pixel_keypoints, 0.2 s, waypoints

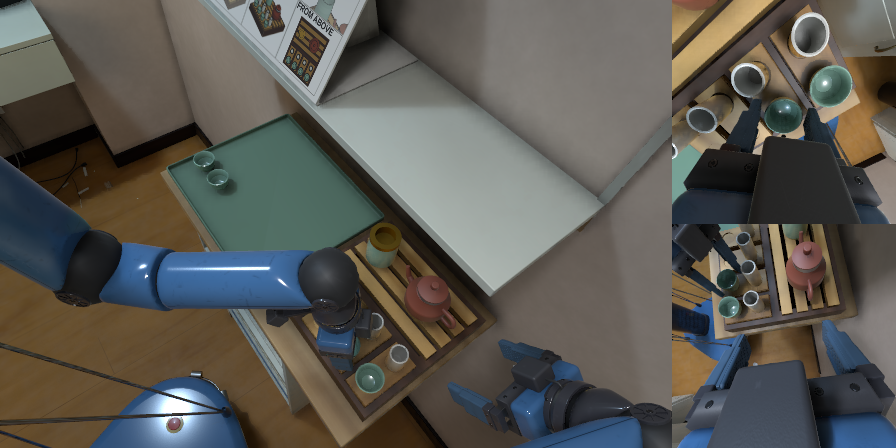R 209 208 615, -42 -1 91, 81 -47 36, 94. L 18 198 716, 12 58 80, -16 81 -56, 56. Base. Camera 778, 5 -56 -83

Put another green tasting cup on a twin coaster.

R721768500 L501624475506706478513638479 B500500500
